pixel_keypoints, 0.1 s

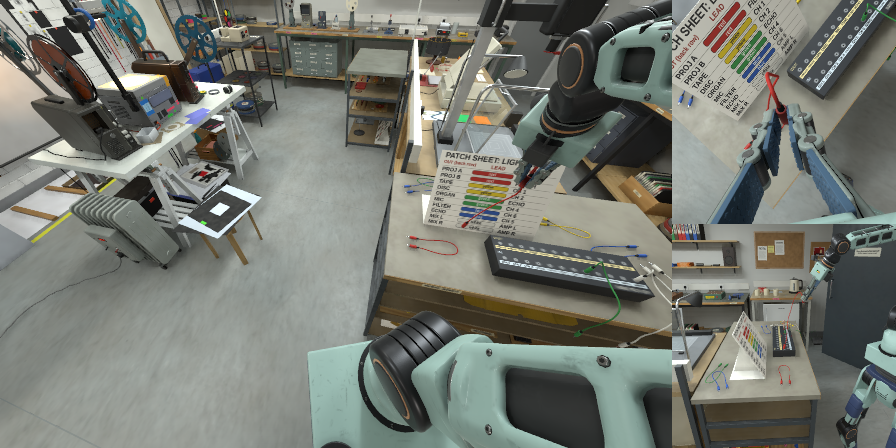R 410 -100 478, 42 29 86, 62 60 -51, 10. Base. Camera 1587, 0 -65 -76

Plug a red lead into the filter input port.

R712379501684426496694432507 B486529500
